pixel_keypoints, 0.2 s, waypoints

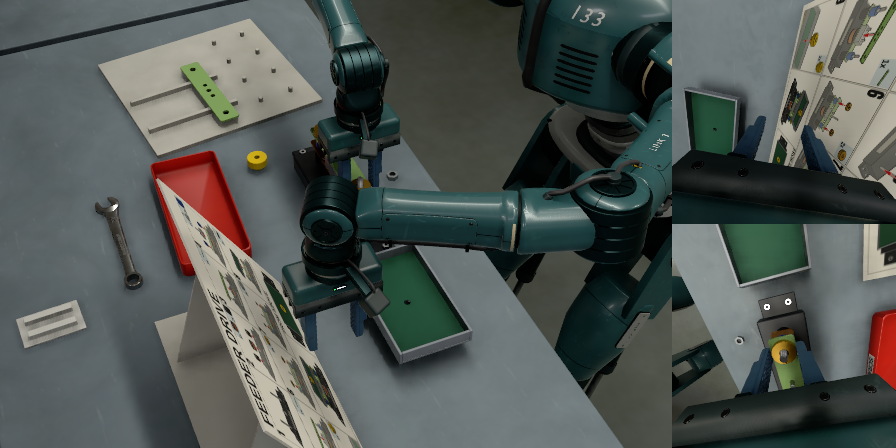R 36 -62 1546, 3 72 69, -93 28 -25, 34. L -2 134 1274, 2 71 70, -93 27 -25, 50. Base. Camera 1128, -2 -72 -69

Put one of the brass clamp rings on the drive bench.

R522343500529434497516439503 L495560500 B500500500
